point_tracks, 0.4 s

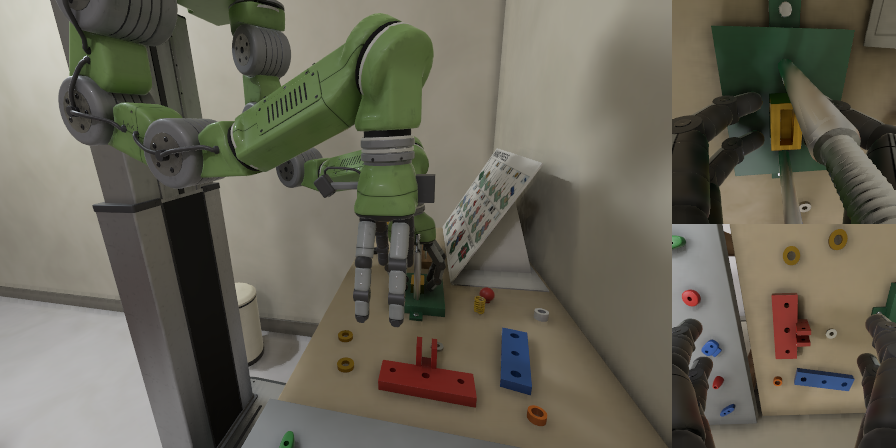R 67 72 402, 6 96 28, 29 -29 91, 126, tips 18 -74 147, 18 74 147, -18 74 147, -18 -74 147. L 169 119 657, 16 95 27, 95 -8 -31, 36, tips 19 26 146, 18 -25 146, -18 -25 146, -18 26 146. Base. Camera 345, -6 -96 -28
0: (386.7, 186.4, 0.368)
1: (378.0, 309.9, 0.335)
2: (394.5, 257.2, 0.468)
3: (0.018, -0.074, 0.147)
4: (0.018, 0.074, 0.147)
5: (-0.018, 0.074, 0.147)
6: (-0.018, -0.074, 0.147)
10: (410.1, 225.4, 0.625)
11: (429.6, 279.5, 0.649)
12: (402.2, 280.0, 0.666)
13: (0.019, 0.026, 0.146)
14: (0.018, -0.025, 0.146)
15: (-0.018, -0.025, 0.146)
16: (-0.018, 0.026, 0.146)
base: (0.000, 0.000, 0.000)

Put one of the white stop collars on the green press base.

0: (384.4, 163.5, 0.387)
1: (362.2, 271.2, 0.379)
2: (405.9, 237.8, 0.470)
3: (0.018, -0.059, 0.147)
4: (0.018, 0.057, 0.147)
5: (-0.018, 0.057, 0.147)
6: (-0.018, -0.057, 0.147)
10: (412.0, 196.2, 0.641)
11: (430.6, 250.4, 0.663)
12: (403.5, 251.0, 0.683)
14: (0.018, -0.027, 0.147)
15: (-0.018, -0.028, 0.146)
